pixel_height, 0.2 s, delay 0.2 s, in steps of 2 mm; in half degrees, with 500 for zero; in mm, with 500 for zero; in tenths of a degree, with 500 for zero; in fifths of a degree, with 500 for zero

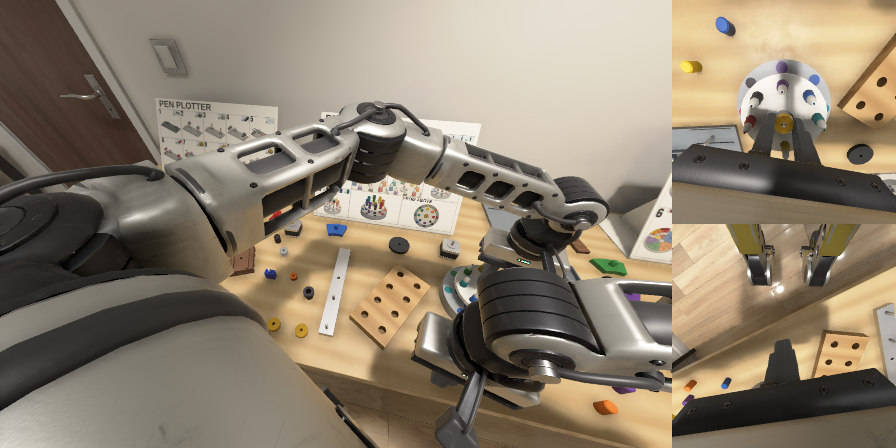R 151 384 73, 0 100 0, -90 0 43, 0. L 316 407 236, 0 100 0, -89 0 47, 24. Base. Head 40 45. Camera 1268, 0 71 71, 100 0 0

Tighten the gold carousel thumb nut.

R440375442500500500501 L491283431500599500476 B500500500
